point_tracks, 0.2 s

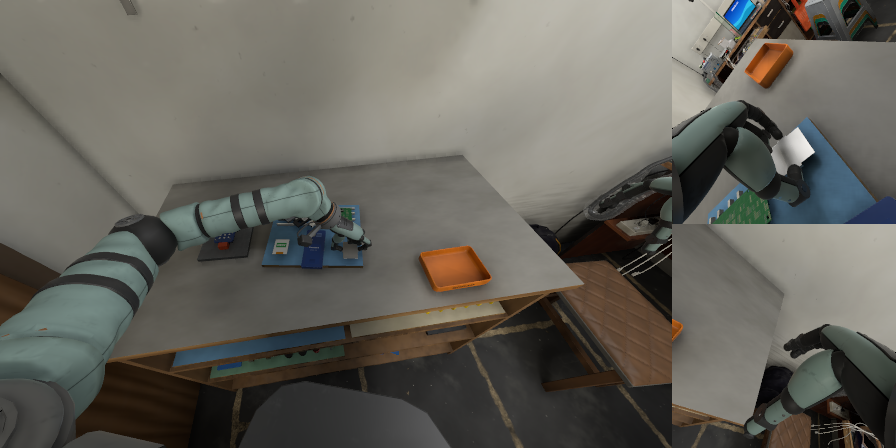R 488 -1 374, 2 66 76, 15 -75 65, 81, tips 13 -10 103, 18 89 104, 3 90 105. L 37 69 581, 3 66 75, -100 1 3, 23, tips 14 -14 91, 13 -63 92, 5 -37 55. Base. Head 8 41. Camera 509, -2 -66 -75
0: (718.1, 160.4, 0.284)
1: (649.7, 247.2, 0.342)
2: (607.6, 201.9, 0.407)
3: (0.013, -0.010, 0.103)
4: (0.018, 0.089, 0.104)
5: (0.003, 0.090, 0.105)
10: (350.5, 218.0, 0.492)
11: (341.0, 249.5, 0.582)
12: (357.8, 249.5, 0.581)
13: (0.014, -0.014, 0.091)
14: (0.013, -0.063, 0.092)
15: (0.005, -0.037, 0.055)
base: (0.000, 0.000, 0.000)
head: (0.148, 0.718)

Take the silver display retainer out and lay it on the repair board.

0: (717.8, 160.4, 0.284)
1: (649.7, 247.2, 0.342)
2: (607.5, 201.8, 0.407)
10: (349.6, 218.2, 0.492)
11: (343.1, 249.6, 0.582)
12: (354.1, 249.6, 0.581)
13: (0.013, -0.018, 0.090)
14: (0.014, -0.058, 0.090)
